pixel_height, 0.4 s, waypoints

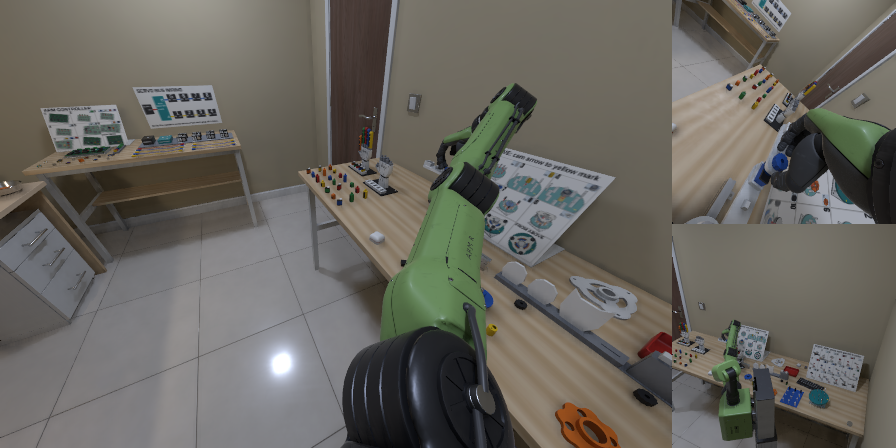R 355 259 676, 10 99 11, -42 -6 90, 33, tips 15 23 124, 23 70 125, 6 71 125, -10 41 66. Base. Head -60 35. Camera 500, 0 57 82, 100 0 0

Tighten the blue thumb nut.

R449167241500500500488t500507500i500494500m500494500r500500500 B500500500 E500500
